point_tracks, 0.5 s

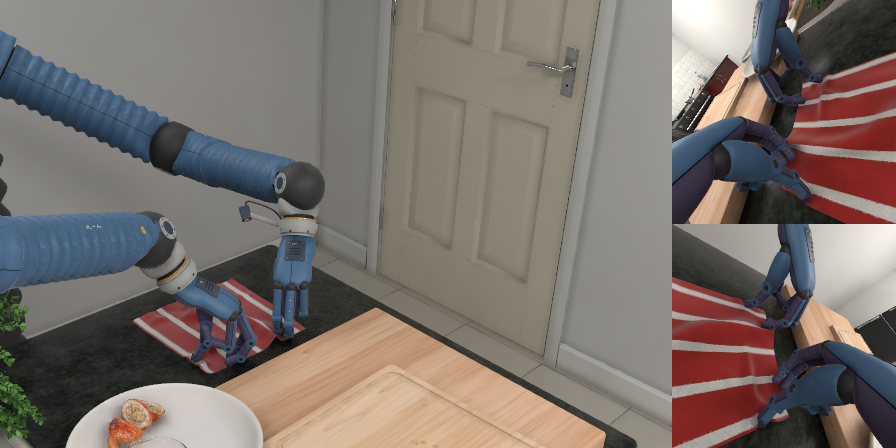R -199 212 1475, -7 89 45, 100 7 1, 38, tips 15 14 144, 24 67 142, 6 68 142, -9 32 71. L -86 168 1574, -3 88 48, 3 -48 88, 37, tips 15 -15 144, 23 -67 142, 7 -67 142, -8 -31 70. Camera 1777, 3 -90 -44
0: (213.0, 290.2, 1.421)
1: (194.7, 352.3, 1.474)
2: (230.4, 354.7, 1.475)
3: (0.015, 0.014, 0.144)
4: (0.024, 0.067, 0.142)
5: (0.006, 0.068, 0.142)
6: (-0.009, 0.032, 0.071)
10: (285.9, 260.3, 1.517)
11: (286.7, 310.4, 1.599)
12: (284.3, 329.1, 1.549)
13: (0.015, -0.015, 0.144)
14: (0.023, -0.067, 0.142)
15: (0.007, -0.067, 0.142)
16: (-0.008, -0.031, 0.070)

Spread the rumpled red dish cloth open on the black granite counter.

0: (210.2, 290.9, 1.418)
1: (191.4, 353.2, 1.472)
2: (228.4, 355.6, 1.472)
3: (0.015, 0.010, 0.143)
4: (0.024, 0.068, 0.142)
6: (-0.009, 0.031, 0.071)
10: (287.6, 259.3, 1.521)
11: (288.3, 308.8, 1.604)
12: (285.8, 328.5, 1.551)
13: (0.015, -0.011, 0.144)
14: (0.023, -0.068, 0.142)
15: (0.007, -0.068, 0.142)
16: (-0.008, -0.031, 0.071)
